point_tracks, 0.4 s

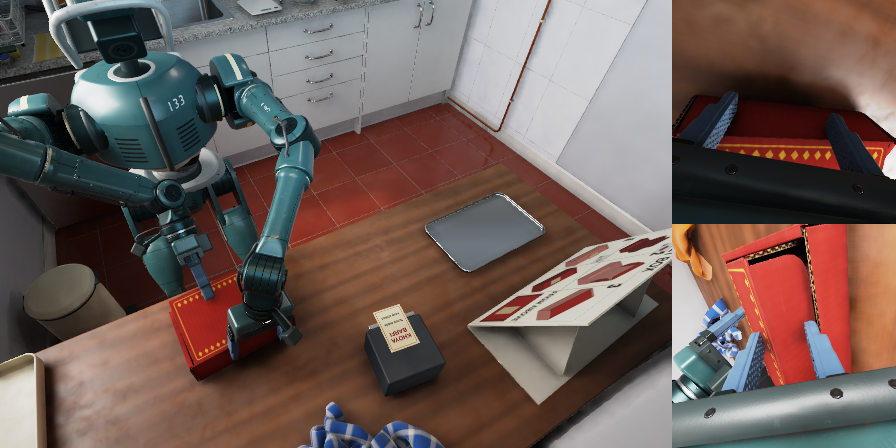R -265 139 782, 36 92 14, -37 1 93, 42. L -155 237 760, -18 73 66, -84 24 -50, 90. Base. Camera 1637, 1 -66 -75
0: (182.2, 236.8, 0.765)
1: (207.4, 292.6, 0.753)
2: (205.7, 287.9, 0.811)
10: (260.7, 306.2, 0.681)
11: (230.8, 352.4, 0.733)
12: (282.2, 331.0, 0.787)
base: (0.000, 0.000, 0.000)

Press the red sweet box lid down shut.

0: (182.4, 237.3, 0.764)
1: (207.5, 293.1, 0.755)
2: (205.6, 288.5, 0.808)
10: (260.7, 306.3, 0.681)
11: (230.7, 352.5, 0.733)
12: (282.1, 331.1, 0.788)
